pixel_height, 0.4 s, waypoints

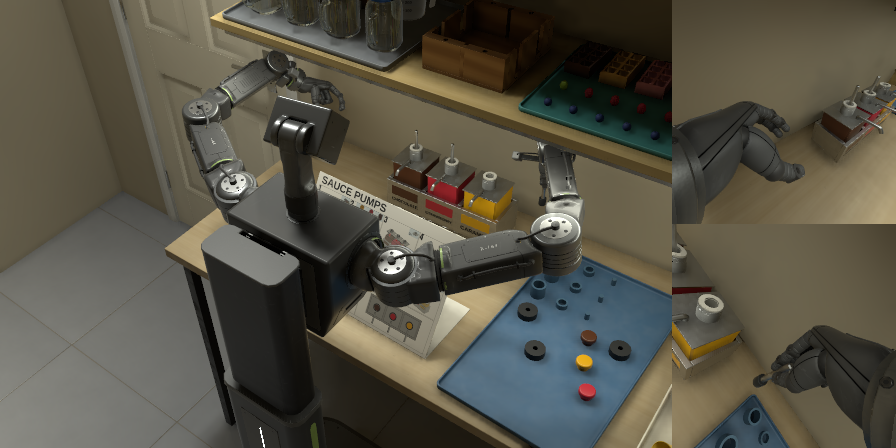R 433 1157 1428, 0 100 0, 34 0 94, 0, tips 12 31 104, 20 43 106, 5 44 105, -8 35 48, -18 35 44. L -82 1148 1778, 39 77 -51, -80 0 -60, 49, tips 13 -8 104, 20 -70 106, 5 -70 106, -8 -34 55, -18 -33 50. Base. Camera 1391, -4 66 75, 100 6 0

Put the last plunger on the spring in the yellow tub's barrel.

R512161259500490501501t501506499i499496499m500498499r500500501l500499501 L331110243500500500499t500501500i500500500m500500500l500500500 B500500500
